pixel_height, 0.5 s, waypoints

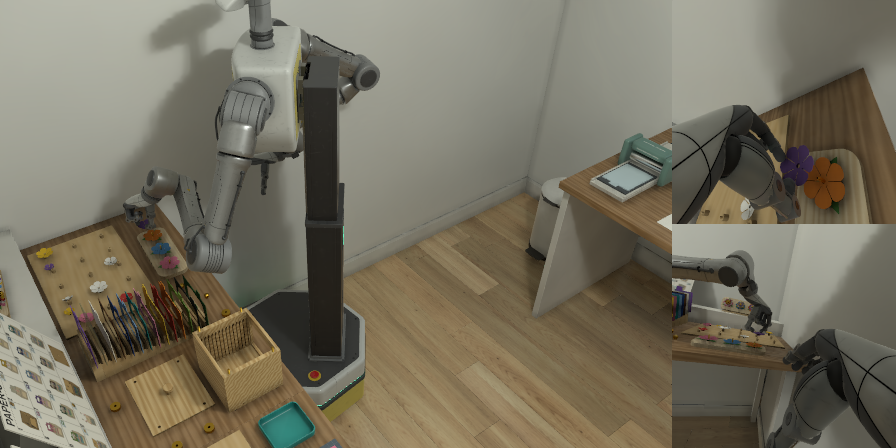R -312 1291 1864, -34 78 -52, -88 -47 -12, 104, tips 9 -10 133, 25 112 135, 6 113 135, -11 113 131. L -629 1285 1632, -7 99 -12, 90 1 -44, 13, tips 16 -30 122, 18 -71 124, 7 -47 74, -11 -45 66. Base. Camera 1349, 0 62 79, 100 0 0

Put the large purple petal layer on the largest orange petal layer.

R247186058500500500500t500500500i500500500m500500500r500500500 L147229049500508499487t500496499i501503499m500500500r500501501 B500500500
